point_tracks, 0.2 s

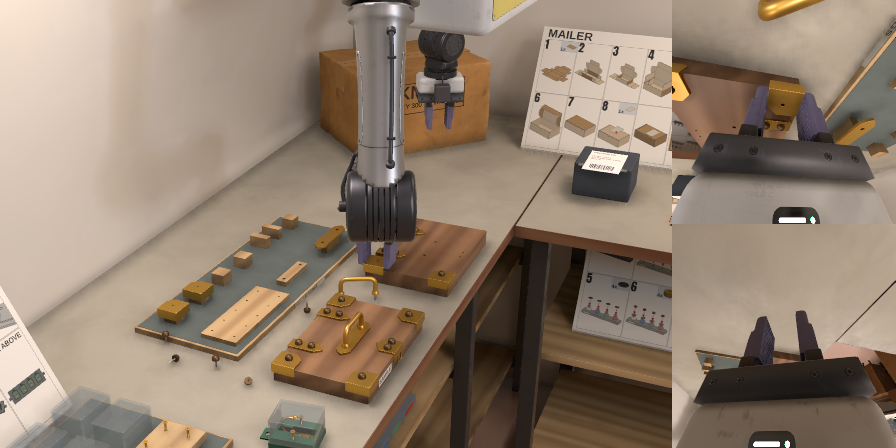R 220 -220 2099, 1 91 42, 100 -3 4, 30. L 74 59 1754, 1 90 43, -91 -17 37, 37. Base. Camera 1648, -1 -90 -43
0: (439.5, 66.0, 2.048)
1: (425.8, 120.6, 2.098)
2: (448.9, 120.1, 2.100)
10: (377.0, 194.6, 1.702)
11: (361.4, 252.7, 1.765)
12: (391.1, 258.6, 1.744)
base: (0.000, 0.000, 0.000)

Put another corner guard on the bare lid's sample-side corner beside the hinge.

0: (439.4, 66.0, 2.049)
1: (425.7, 120.6, 2.099)
2: (448.8, 120.1, 2.101)
10: (377.5, 195.3, 1.704)
11: (364.4, 253.8, 1.765)
12: (389.0, 258.8, 1.747)
base: (0.000, 0.000, -0.001)
